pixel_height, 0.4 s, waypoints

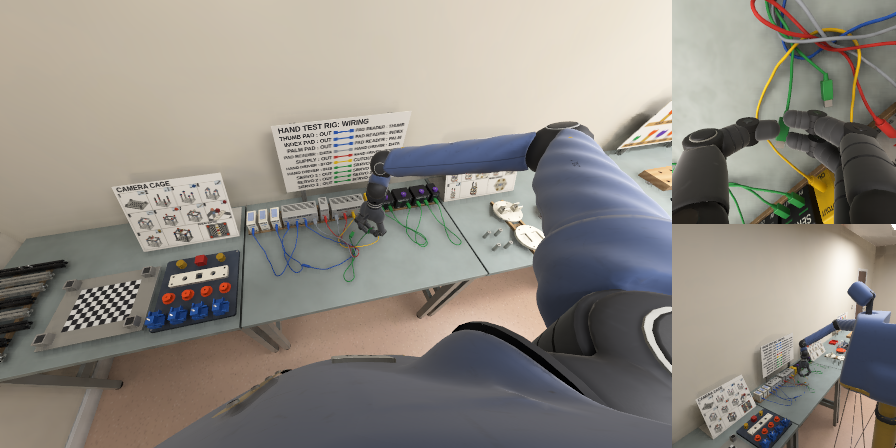R 148 829 602, 0 100 0, -74 0 67, 5, tips 0 -16 159, 15 8 159, -15 13 161. Base. Head -12 52. Camera 882, 0 79 61, 100 0 0

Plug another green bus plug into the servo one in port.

R392221071499476500495t500503498i500500500m500496498 B500500500
